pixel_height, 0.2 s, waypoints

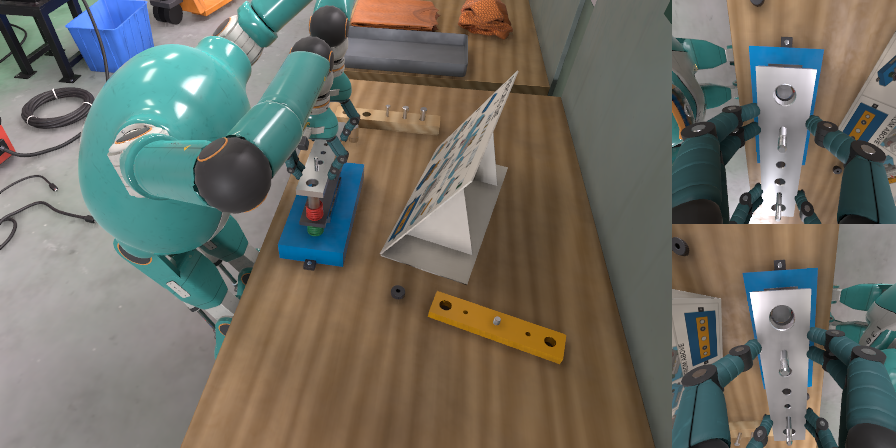R -47 600 743, -1 100 -1, -98 -1 20, 47, tips 0 -33 145, 12 32 146, -12 32 146. L -20 599 874, -1 100 1, 98 1 -20, 47, tips 0 32 145, 12 -33 146, -12 -33 146. Base. Camera 784, -1 71 70, 100 1 0

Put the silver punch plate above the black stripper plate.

R315173178500500500485t500534486i500472490m500472491 L329135178500500500485t500467487i500528492m500528492 B500500500
